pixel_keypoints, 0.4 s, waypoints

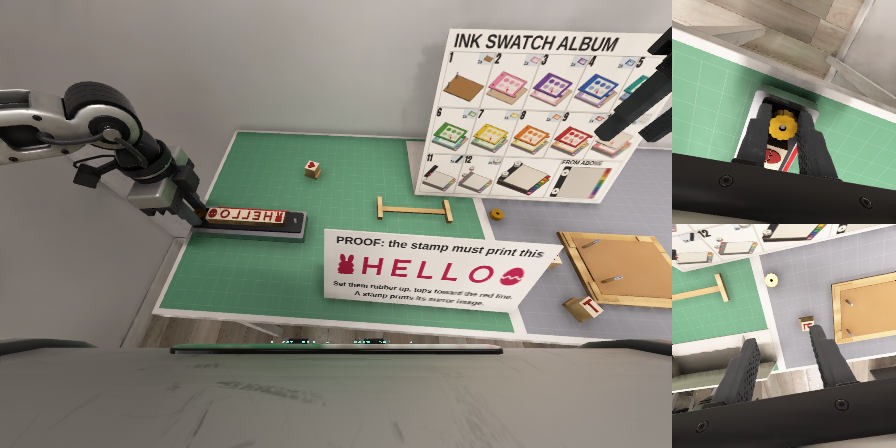R 373 -119 280, 0 52 86, 100 3 -1, 47. L -282 -22 452, 0 52 85, -8 -85 52, 24. Base. Head 0 59. Camera 420, 0 -52 -86

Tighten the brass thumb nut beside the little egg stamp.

R907159501 L319418500364471497356494503 B500500500
